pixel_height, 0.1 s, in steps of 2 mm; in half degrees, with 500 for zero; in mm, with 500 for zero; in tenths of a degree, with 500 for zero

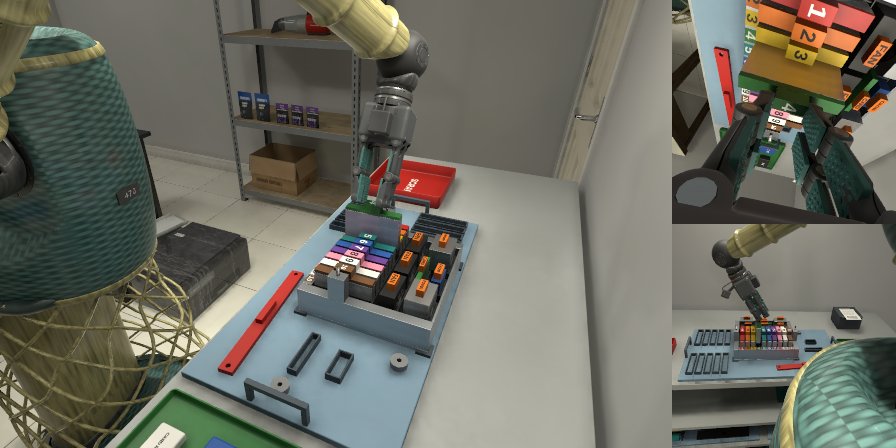R 59 311 624, -22 87 -45, 90 0 -43, 29. Base. Camera 1372, 0 51 86, 100 1 0

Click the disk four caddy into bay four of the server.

R370196528500500500471 B500500500
